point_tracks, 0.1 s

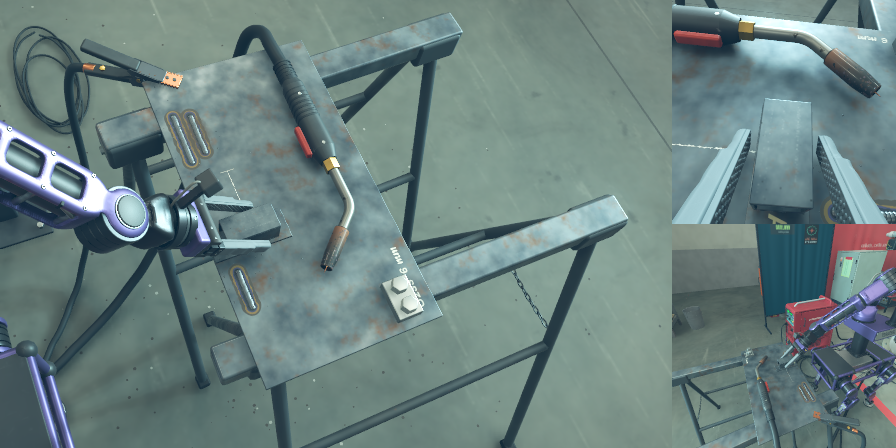R -121 3 1002, 57 3 82, 42 85 -32, 56. Camera 1754, 15 -41 -90
0: (189.6, 222.4, 0.903)
1: (241.4, 203.1, 1.014)
2: (261.4, 247.6, 0.989)

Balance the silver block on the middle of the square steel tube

0: (188.3, 222.0, 0.901)
1: (237.2, 195.9, 1.016)
2: (263.6, 254.6, 0.983)
